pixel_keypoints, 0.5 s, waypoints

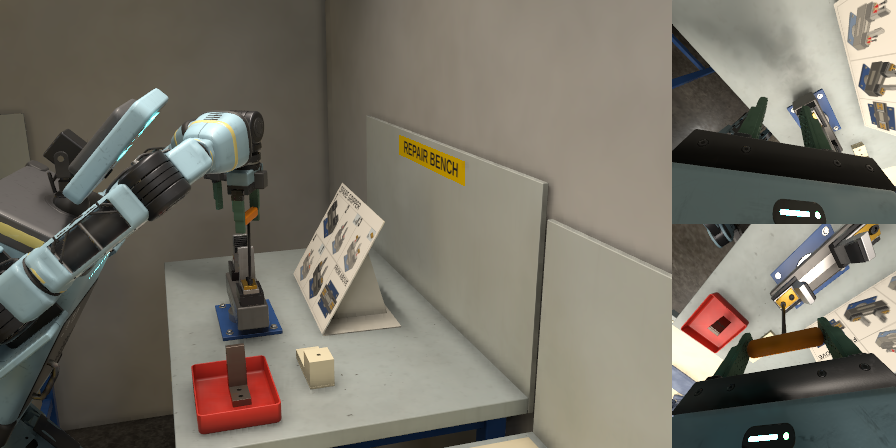R -194 -6 1497, 1 96 28, 19 -28 94, 89. L -287 -48 1801, 2 96 28, 86 12 -50, 46. Base. Camera 1546, -2 -96 -28

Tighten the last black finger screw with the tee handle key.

R408415501428500517395490486 L388405500401474500382470500 B500500500
